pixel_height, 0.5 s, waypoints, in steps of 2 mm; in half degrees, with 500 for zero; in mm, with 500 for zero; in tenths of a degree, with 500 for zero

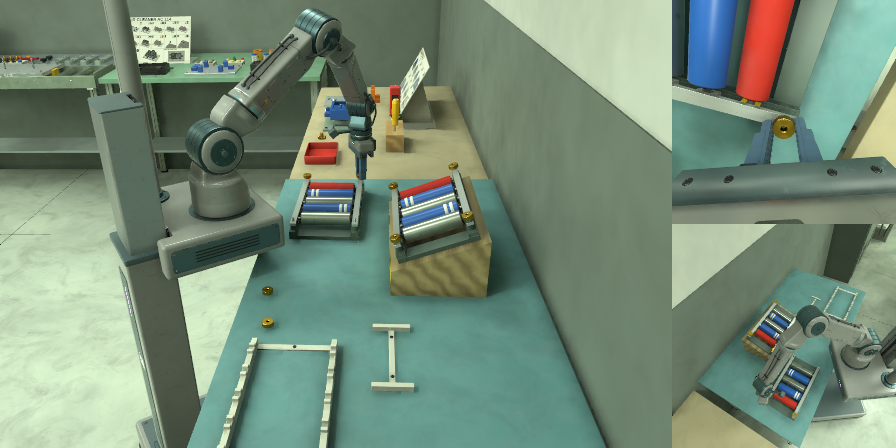R 59 721 1742, 0 100 0, -29 0 96, 25. Base. Camera 1637, -1 46 89, 100 3 0

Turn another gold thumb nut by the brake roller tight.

R360173458500589500475 B500500500
